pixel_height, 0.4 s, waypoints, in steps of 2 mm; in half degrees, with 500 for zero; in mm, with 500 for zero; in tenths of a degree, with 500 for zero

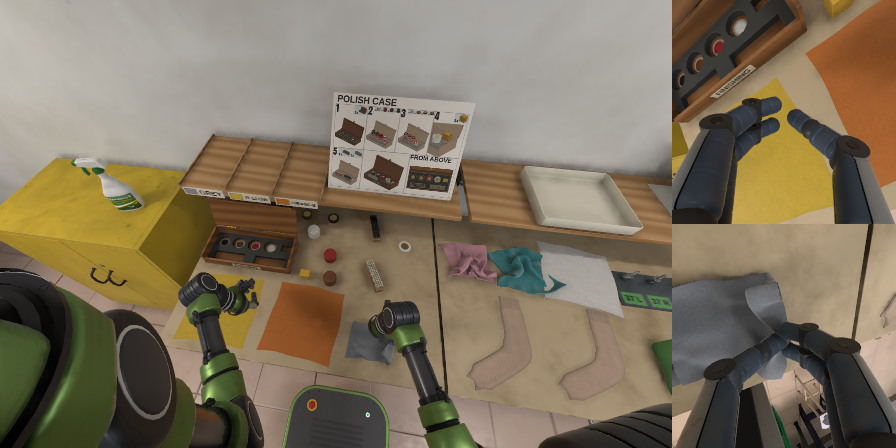R 185 929 218, 37 93 -6, 91 -38 -17, 0, tips 0 -7 145, 12 4 145, -12 4 146. L -295 881 360, 9 82 57, 68 37 -63, 6, tips 0 12 145, 12 -11 146, -12 -11 146. Base. Camera 1811, 0 80 60, 100 0 0

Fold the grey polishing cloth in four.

R387337441499500489500t500524485i500483491m500481490 L250291465500500500499t500500500i500500500m500500500
